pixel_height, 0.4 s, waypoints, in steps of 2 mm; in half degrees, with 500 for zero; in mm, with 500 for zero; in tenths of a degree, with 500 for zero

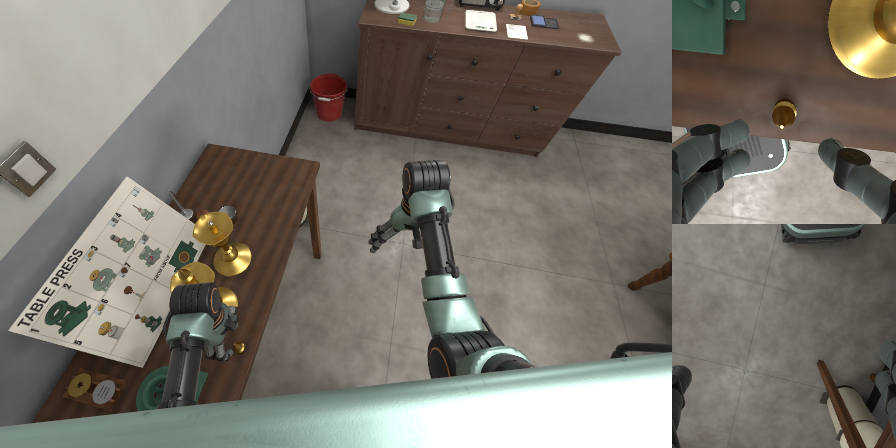R 165 675 378, 0 100 0, -100 0 -10, 126, tips 0 -75 146, 12 74 147, -12 74 147. L -264 804 178, -1 100 -5, 17 5 98, 48, tips 0 33 145, 12 -32 147, -12 -32 147. Base. Camera 1693, 0 84 54, 100 0 0

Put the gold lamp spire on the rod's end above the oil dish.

R401241509 L231340433500500500492t500494499i500505499m500505499 B500500500
